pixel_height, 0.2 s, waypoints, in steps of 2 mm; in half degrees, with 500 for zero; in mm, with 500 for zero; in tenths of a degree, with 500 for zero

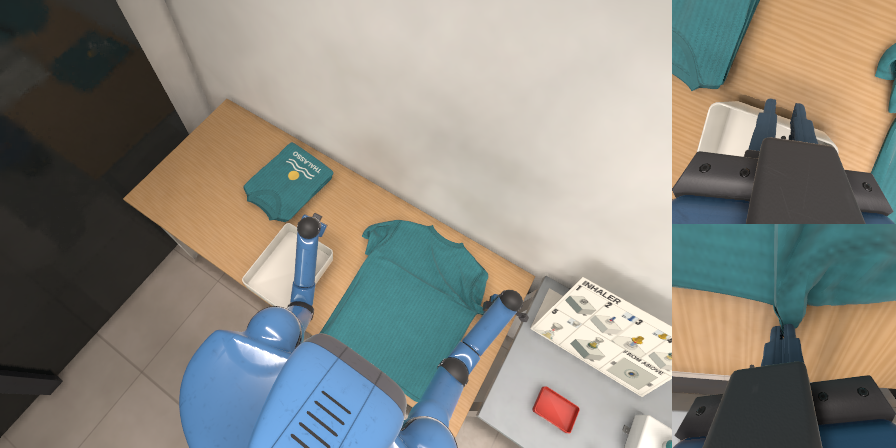R 588 1555 326, 0 100 1, 28 -1 96, 3. L -85 1416 651, 6 88 47, 90 16 -41, 20. Base. Camera 2388, 0 91 42, 100 0 0

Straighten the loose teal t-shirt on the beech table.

R484315415499509499498 L315223486 B500500500
